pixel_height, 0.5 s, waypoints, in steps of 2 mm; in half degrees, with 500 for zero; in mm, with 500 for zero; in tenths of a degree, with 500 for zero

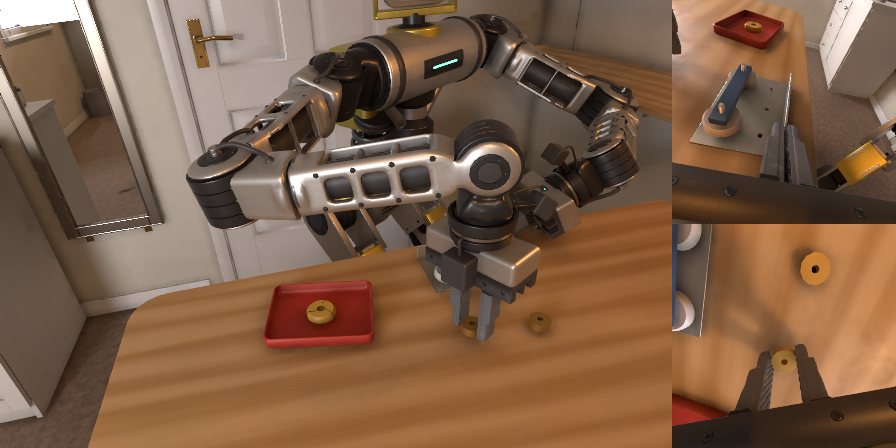R 130 380 394, 0 100 0, 63 0 -78, 24. L 202 387 586, -88 45 -14, -15 0 99, 3. Base. Camera 1189, -5 51 86, 100 9 0

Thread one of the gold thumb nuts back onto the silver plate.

R469291417500500500476 L485235401500500500498 B500500500
